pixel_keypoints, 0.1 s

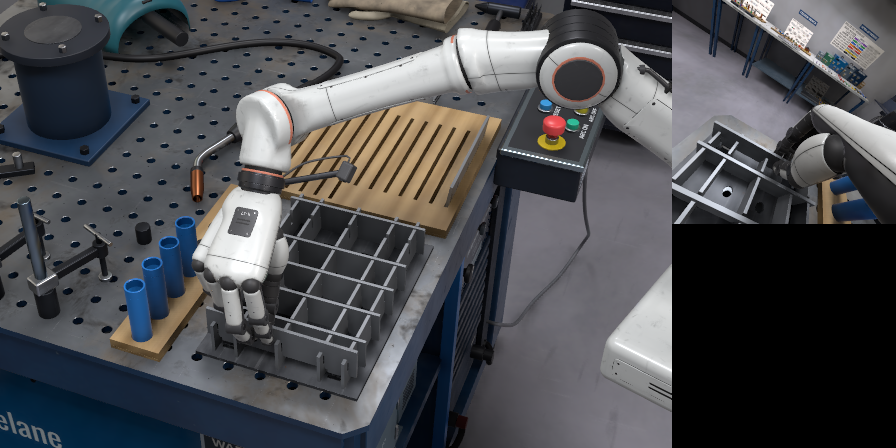R -104 144 1501, 5 82 56, -39 54 -75, 0, tips 22 56 176, 33 76 179, 10 76 178, -14 61 79, -31 59 72. Base. Camera 1129, 0 -77 -63

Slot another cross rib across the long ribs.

R417556505429651505422664505t505531487i496482493m497486493r499500500l501500500 B500500500
